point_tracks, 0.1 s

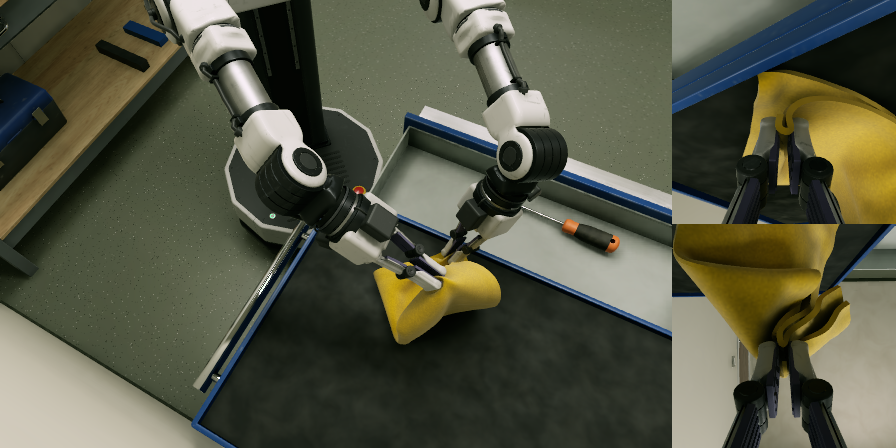R 121 67 672, 80 55 26, 41 -81 42, 6. L 191 47 836, -29 62 73, 49 75 -45, 5. Camera 1766, -5 -48 -88
0: (355.7, 224.1, 0.640)
1: (425.2, 283.4, 0.666)
2: (432.0, 266.1, 0.677)
10: (491.9, 203.4, 0.748)
11: (458.5, 258.1, 0.830)
12: (449.2, 246.0, 0.841)

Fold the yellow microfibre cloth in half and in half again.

0: (355.6, 224.1, 0.640)
1: (425.1, 283.6, 0.666)
2: (432.1, 266.0, 0.677)
10: (490.9, 203.4, 0.751)
11: (457.5, 257.7, 0.833)
12: (448.7, 246.2, 0.843)
